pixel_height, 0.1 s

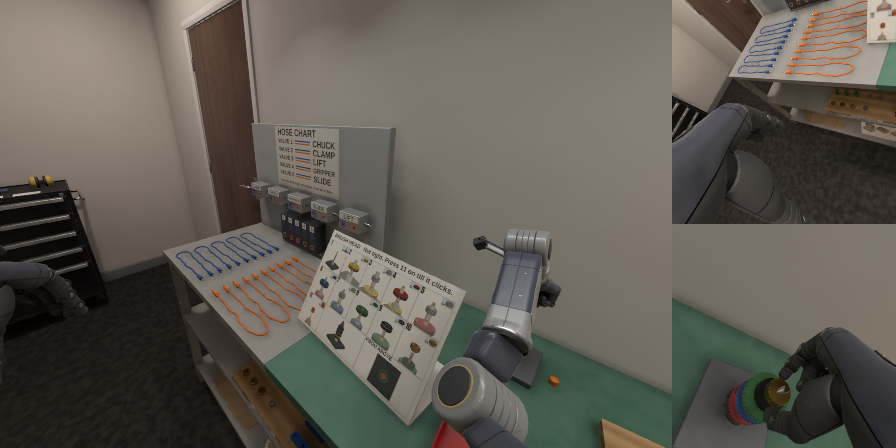R 450 439 542, 0 100 0, 83 0 55, 20, tips 15 22 124, 15 71 125, 6 43 74, -10 40 66, -21 39 59. L -376 263 268, 0 100 0, 9 0 -100, 96, tips 15 12 123, 21 -106 124, 4 -106 125, -13 -107 122, -28 -104 102. Base. Camera 594, 0 37 93, 100 0 0

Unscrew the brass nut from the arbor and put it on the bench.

R519309156500500500480t500507500i500495500m500500501r500500501l501500500 L038338332500500500500 B500500500
